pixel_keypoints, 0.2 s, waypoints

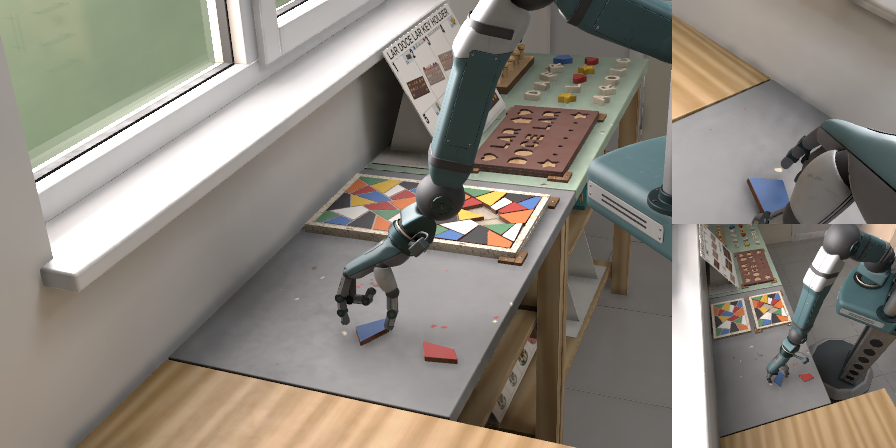R 50 153 1576, 0 98 22, -93 -8 35, 38, tips 15 10 124, 15 83 126, 7 43 74. Base. Camera 866, -8 -89 -44

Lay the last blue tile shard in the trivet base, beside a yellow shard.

R528534494550641502512638499t500500500i500500500m500500500 B500500500
